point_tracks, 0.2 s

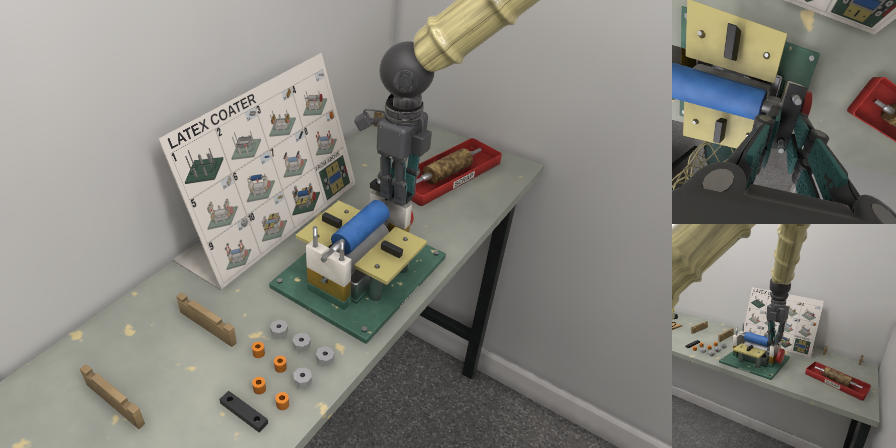R 113 -66 1093, 0 77 64, 61 -51 61, 19. Base. Camera 792, 0 -77 -63
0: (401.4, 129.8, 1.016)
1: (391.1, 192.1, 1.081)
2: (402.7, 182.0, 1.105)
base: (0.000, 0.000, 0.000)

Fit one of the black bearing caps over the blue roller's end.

0: (400.8, 136.2, 1.025)
1: (393.3, 195.1, 1.095)
2: (399.2, 189.9, 1.107)
